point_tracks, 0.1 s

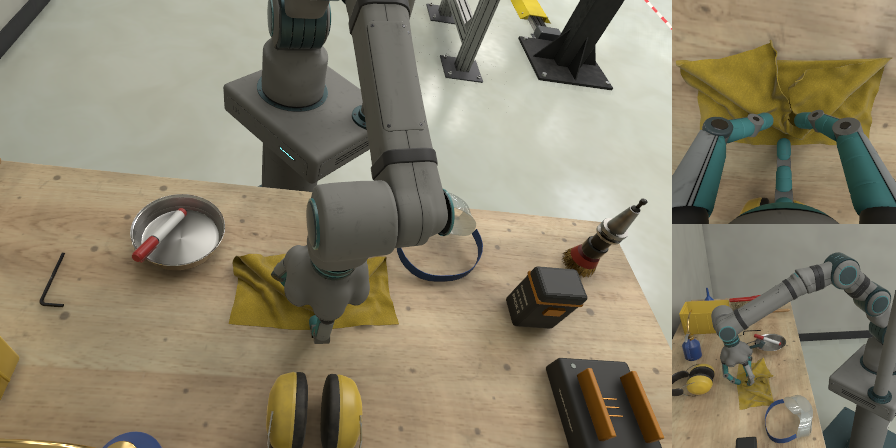R -33 126 704, -16 46 87, 89 46 -8, 36, tips 0 -28 179, 24 14 178, -24 14 179. Camera 654, 15 -61 -78
0: (325.2, 275.2, 0.599)
1: (299.2, 293.6, 0.706)
2: (330.1, 310.1, 0.702)
3: (0.000, -0.028, 0.179)
4: (0.024, 0.014, 0.178)
5: (-0.024, 0.014, 0.179)

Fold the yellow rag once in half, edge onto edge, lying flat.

0: (325.2, 275.1, 0.599)
1: (301.3, 294.7, 0.705)
2: (328.0, 308.9, 0.702)
3: (0.000, -0.023, 0.177)
4: (0.019, 0.011, 0.177)
5: (-0.019, 0.011, 0.176)
